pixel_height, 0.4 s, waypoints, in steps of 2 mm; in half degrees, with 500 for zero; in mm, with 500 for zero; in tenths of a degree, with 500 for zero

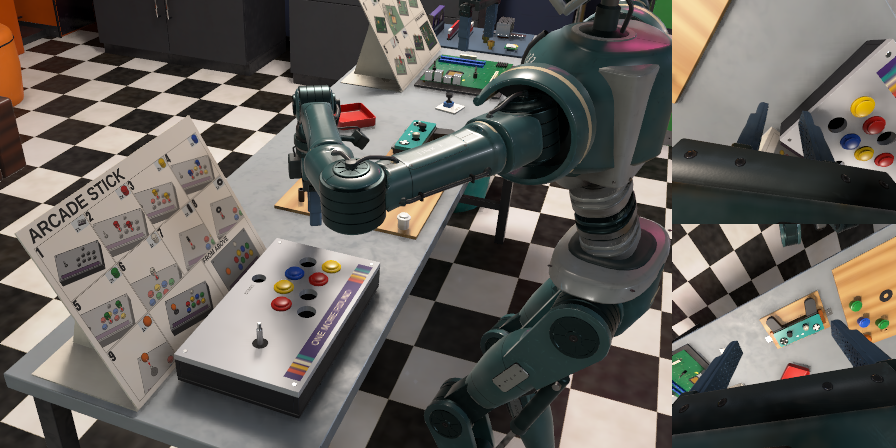R 309 482 1547, 0 100 0, -59 0 -81, 110. L -30 677 1134, 0 100 0, 11 0 -99, 39. Base. Camera 1629, 1 53 85, 100 -1 0

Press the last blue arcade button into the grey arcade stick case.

R475037573 L336174474500500500500 B500500500
